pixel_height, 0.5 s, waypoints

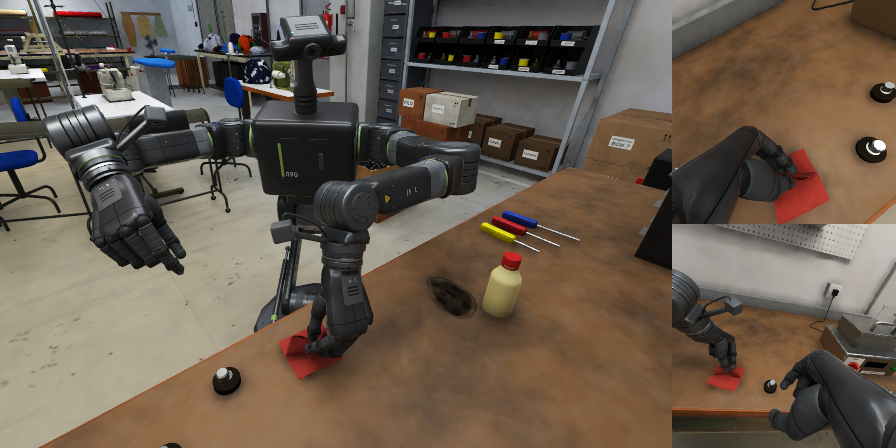R -229 288 405, 44 89 6, 32 -10 -94, 17, tips 15 24 125, 15 70 126, 6 44 74, -10 40 66, -22 40 59. L -30 422 366, -42 90 14, -46 -35 82, 0, tips 14 -38 125, 25 -48 125, 7 -50 127, -10 -42 58, -22 -41 53. Camera 451, 0 49 87, 100 -1 0

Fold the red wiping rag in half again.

R176257163t500500500i500500500m500500500r500500500l500500500 L314343030t502489497i498505498m499507496r500500499l501500499
